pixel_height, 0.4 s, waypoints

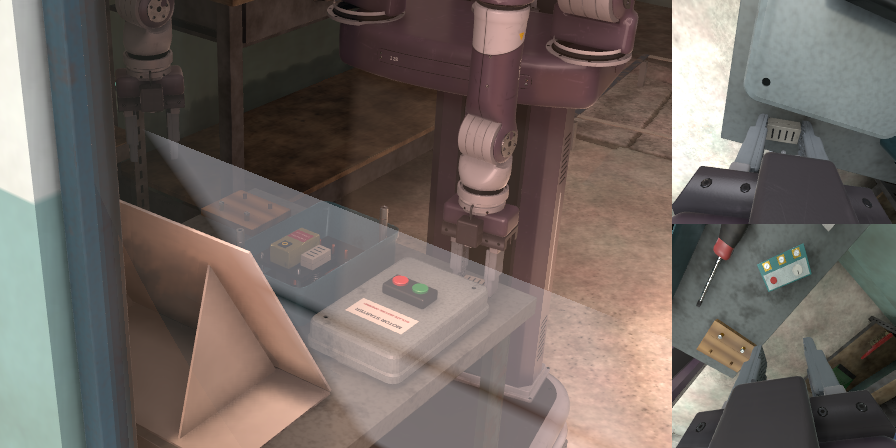R -255 679 1526, 0 100 0, -98 0 -21, 47. L 217 806 1378, 0 100 0, -86 0 51, 39. Base. Camera 827, 1 46 89, 100 -2 0

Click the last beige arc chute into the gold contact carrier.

R153148148 L464254062500522500461 B500500500
